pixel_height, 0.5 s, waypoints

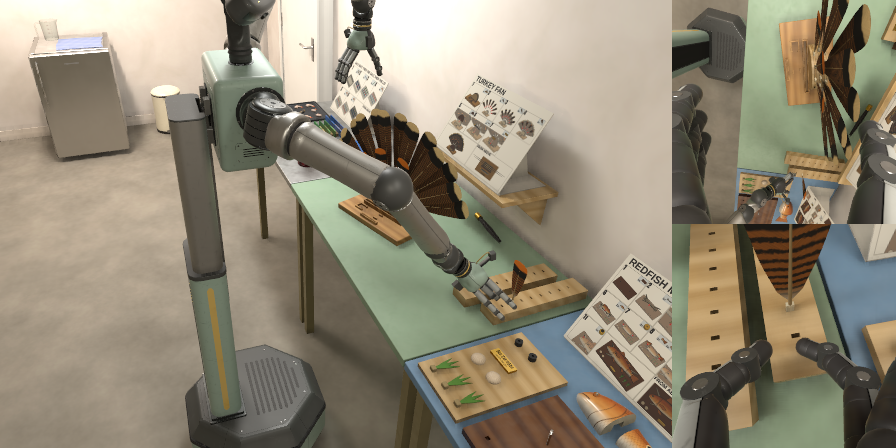R 482 1035 1236, 72 67 16, 24 -2 -97, 20, tips 0 -19 145, 23 101 131, 0 18 147, -23 102 129. L 89 557 1780, 0 100 0, 89 0 46, 126, tips 0 76 145, 23 -74 147, 0 -74 147, -23 -74 147. Base. Camera 1120, 1 54 84, 100 -1 0

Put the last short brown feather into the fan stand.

R506296065499501500499t500501500i500502498m500499500r500501499 L359073563500500500500 B500500500
